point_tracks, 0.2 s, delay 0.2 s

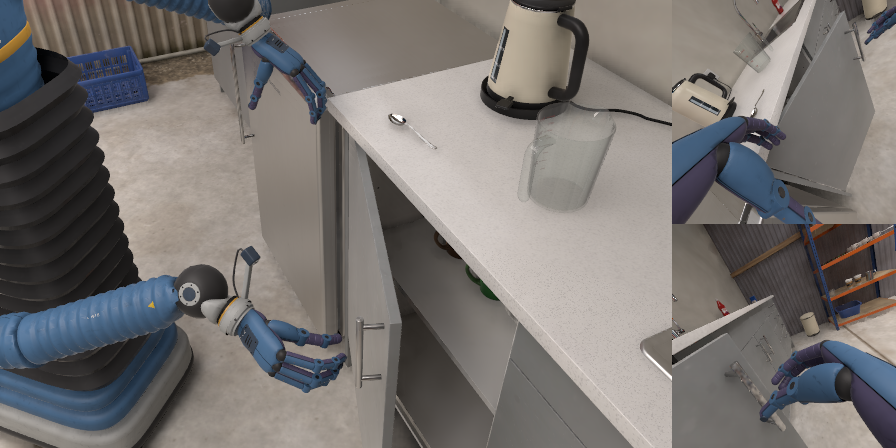R -2 200 1040, 93 19 33, 14 64 -76, 30, tips 14 17 145, 23 62 142, 6 62 142, -11 62 137. L -107 -230 1327, 1 77 64, -94 -21 27, 116, tips 15 27 139, 23 -111 142, 6 -111 142, -11 -111 137. Camera 1595, -1 -77 -64
0: (260.6, 339.1, 1.001)
1: (331.4, 336.7, 1.059)
2: (335.7, 361.4, 1.021)
3: (0.014, 0.017, 0.145)
4: (0.023, 0.062, 0.142)
5: (0.006, 0.062, 0.142)
6: (-0.011, 0.062, 0.137)
10: (278.5, 54.2, 1.250)
11: (251.7, 103.9, 1.345)
12: (313.5, 115.2, 1.309)
13: (0.015, 0.027, 0.139)
14: (0.023, -0.111, 0.142)
15: (0.006, -0.111, 0.142)
16: (-0.011, -0.111, 0.137)

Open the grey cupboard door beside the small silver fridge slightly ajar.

0: (215.3, 332.2, 0.978)
1: (289.7, 324.7, 1.044)
2: (293.8, 360.9, 0.990)
3: (0.015, 0.004, 0.144)
4: (0.023, 0.074, 0.142)
5: (0.006, 0.074, 0.142)
6: (-0.011, 0.075, 0.137)
10: (278.4, 54.1, 1.250)
11: (251.7, 103.9, 1.345)
12: (313.5, 115.1, 1.309)
